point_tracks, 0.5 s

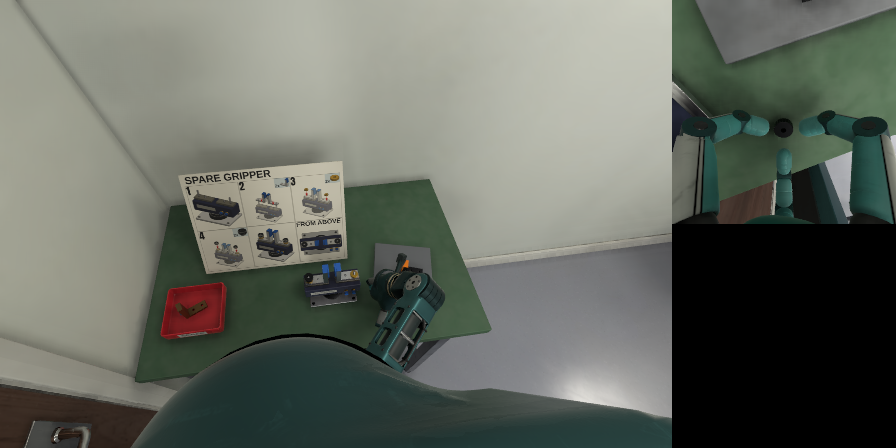R 134 225 848, 0 57 82, 61 65 -45, 38, tips 0 -27 137, 23 14 136, -24 14 136. Base. Camera 845, 0 -57 -82
0: (390.4, 288.1, 0.749)
1: (376.9, 297.4, 0.861)
2: (391.4, 313.8, 0.835)
3: (0.000, -0.027, 0.137)
4: (0.023, 0.014, 0.136)
5: (-0.024, 0.014, 0.136)
base: (0.000, 0.000, 0.000)

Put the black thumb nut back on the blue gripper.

0: (389.5, 291.2, 0.764)
1: (376.4, 300.0, 0.875)
2: (390.6, 316.2, 0.849)
4: (0.023, 0.013, 0.136)
5: (-0.023, 0.014, 0.136)
base: (0.000, 0.000, 0.001)
